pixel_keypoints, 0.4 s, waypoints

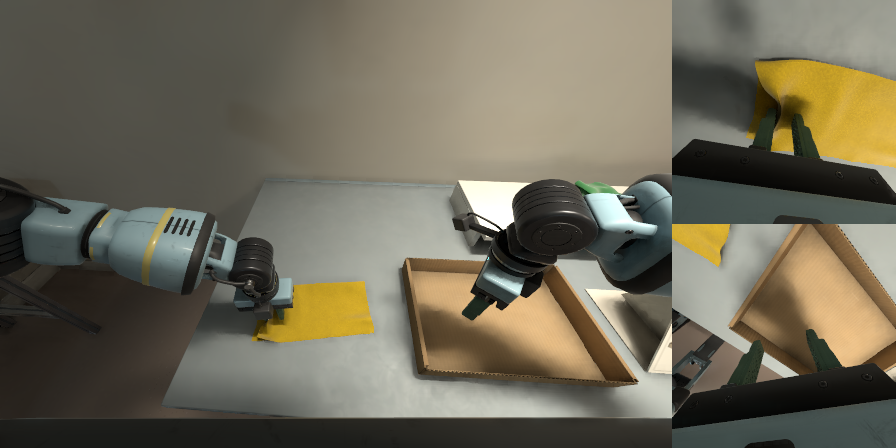R 259 137 438, 0 70 71, 64 -55 54, 60. L -147 214 565, -1 70 72, 100 -5 6, 24. Base. Head 0 46. Camera 572, 0 -70 -72

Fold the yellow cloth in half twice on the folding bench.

R673552500 L422596497445632498422635497 B500500500
